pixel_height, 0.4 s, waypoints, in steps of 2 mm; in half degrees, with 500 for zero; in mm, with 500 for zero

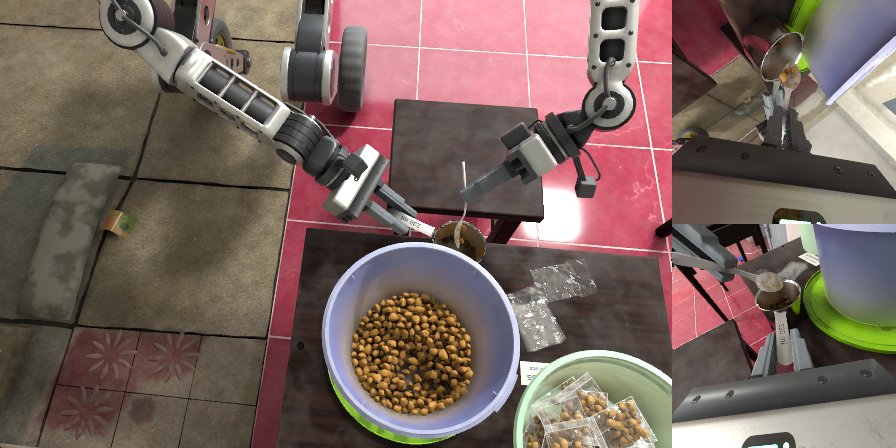R 90 768 362, 78 47 -42, -47 0 -88, 20. L 181 697 371, -77 56 -30, -29 -73 -61, 7. Camera 1176, -2 91 42, 100 2 0

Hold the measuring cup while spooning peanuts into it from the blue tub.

R403219204500500500491 L481197239522480558493
